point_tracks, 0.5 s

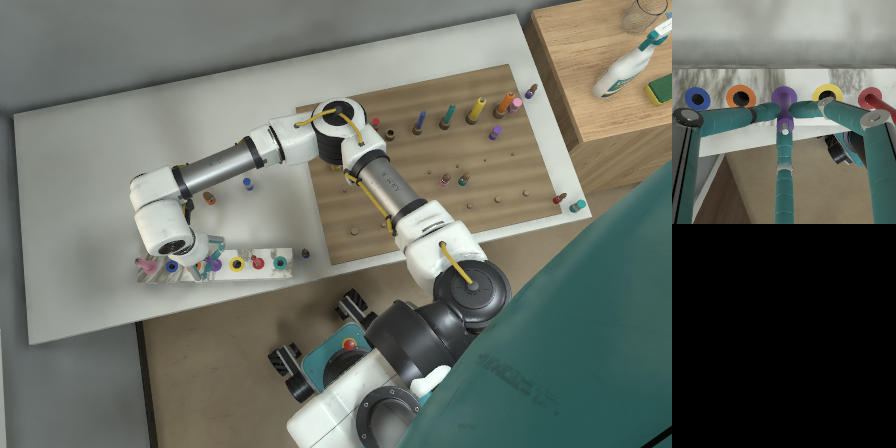R -292 82 1135, 1 25 97, 88 45 -13, 9, tips 0 -10 199, 10 6 199, -10 6 199. Base. Camera 1212, 0 -26 -97
0: (192.4, 248.3, 1.018)
1: (202.3, 255.9, 1.137)
2: (213.2, 261.8, 1.133)
3: (0.000, -0.010, 0.199)
4: (0.010, 0.006, 0.199)
5: (-0.010, 0.006, 0.199)
base: (0.000, 0.000, 0.000)

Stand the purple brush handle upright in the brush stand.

0: (192.4, 248.2, 1.018)
1: (201.3, 255.2, 1.137)
2: (214.2, 262.3, 1.132)
3: (0.000, -0.013, 0.199)
4: (0.012, 0.008, 0.199)
5: (-0.012, 0.008, 0.200)
